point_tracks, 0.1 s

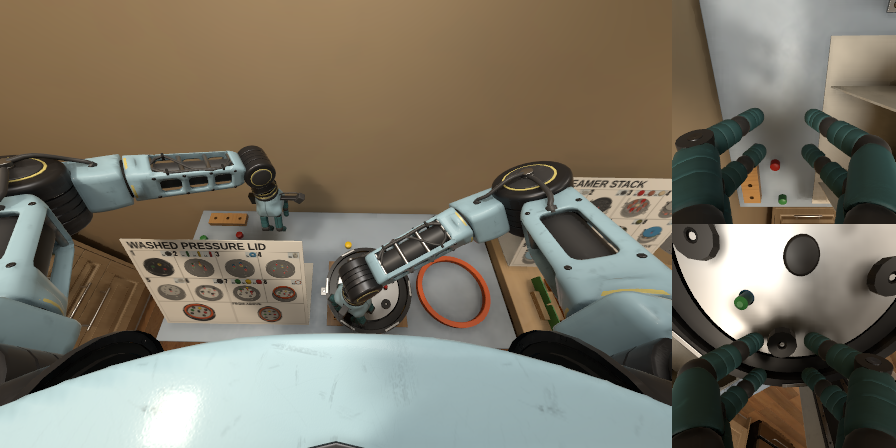R 38 226 609, -4 55 84, 81 51 -30, 34, tips 19 -25 131, 19 25 131, -19 25 131, -19 -25 131. L -171 -12 666, 0 49 87, -3 87 -49, 34, tips 18 25 131, 19 -25 131, -19 -25 131, -19 25 131. Base. Head 0 60. Camera 730, 0 -49 -87
0: (353.5, 293.7, 0.508)
1: (340.8, 300.2, 0.617)
2: (357.1, 312.5, 0.601)
3: (0.019, -0.025, 0.131)
4: (0.019, 0.025, 0.131)
5: (-0.019, 0.025, 0.131)
6: (-0.019, -0.025, 0.131)
10: (267.1, 194.8, 0.562)
11: (276.2, 227.1, 0.653)
12: (279.0, 211.4, 0.680)
13: (0.018, 0.025, 0.131)
14: (0.019, -0.025, 0.131)
15: (-0.019, -0.025, 0.131)
16: (-0.019, 0.025, 0.131)
base: (0.000, 0.000, 0.000)
head: (-0.001, 1.052)

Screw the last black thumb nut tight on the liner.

0: (353.2, 294.0, 0.509)
1: (340.6, 299.2, 0.619)
2: (355.3, 313.6, 0.600)
3: (0.019, -0.024, 0.131)
5: (-0.019, 0.024, 0.131)
10: (267.2, 194.8, 0.562)
11: (276.2, 227.1, 0.653)
12: (279.0, 211.4, 0.680)
13: (0.018, 0.026, 0.131)
15: (-0.019, -0.024, 0.131)
